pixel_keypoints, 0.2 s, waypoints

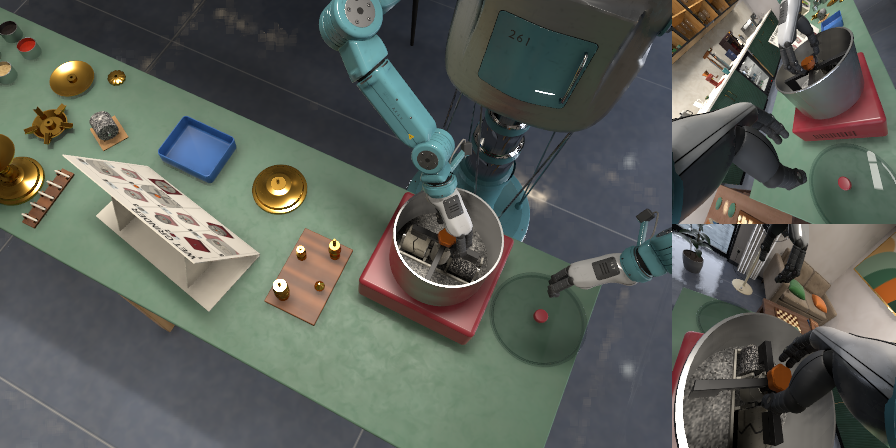R 242 21 1195, 1 39 92, 42 83 -36, 56, tips 15 11 124, 22 82 125, 4 82 126. L 470 122 1116, 2 40 91, 99 -15 5, 55, tips 15 -11 125, 21 -82 126, 5 -82 126. Base. Camera 1360, -2 -40 -92

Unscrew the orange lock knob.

R622480499608489501615542496t500499500i500500500m499500500 L758559500753584501714595500t500500500i500500500m500500500 B500501500
